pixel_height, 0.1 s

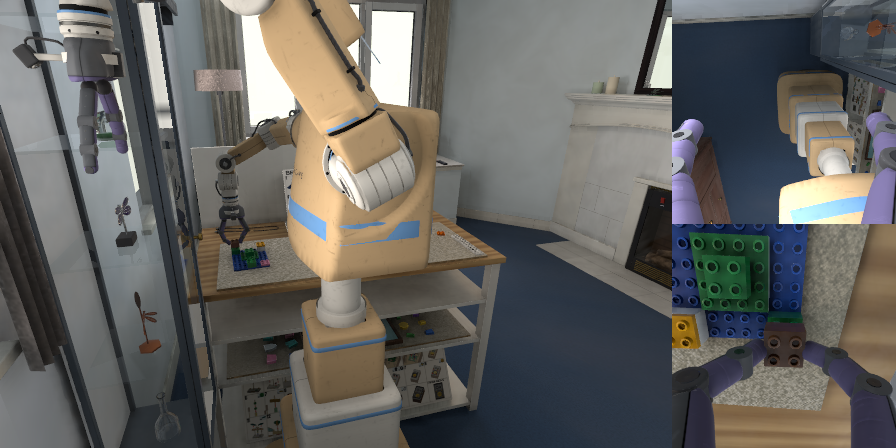R -392 574 1343, 0 100 0, -95 0 -30, 25, tips 0 -21 145, 0 21 146. L -328 96 548, -4 100 -1, -24 0 97, 126, tips 0 75 146, 0 -74 147. Base. Camera 641, 0 35 94, 100 1 0

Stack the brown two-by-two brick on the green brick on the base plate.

R234241061500500500485t500526488i500465482 L107152545500500500500 B500500500
